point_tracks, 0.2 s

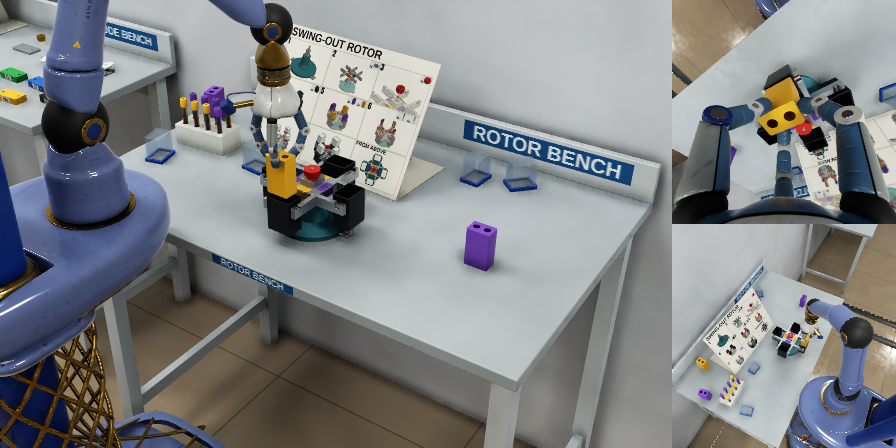R -108 -130 1615, 1 84 54, 12 -53 84, 35, tips 0 -24 146, 22 13 146, -23 13 146. Base. Camera 943, -1 -85 -53
0: (274.0, 94.5, 1.551)
1: (274.5, 160.6, 1.593)
2: (279.6, 147.0, 1.638)
3: (0.000, -0.024, 0.146)
4: (0.022, 0.013, 0.146)
5: (-0.023, 0.013, 0.146)
base: (0.000, 0.000, 0.000)

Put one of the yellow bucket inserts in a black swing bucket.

0: (275.5, 97.4, 1.556)
1: (276.7, 161.6, 1.602)
2: (280.1, 151.7, 1.636)
3: (0.000, -0.015, 0.143)
4: (0.010, 0.007, 0.141)
5: (-0.011, 0.004, 0.140)
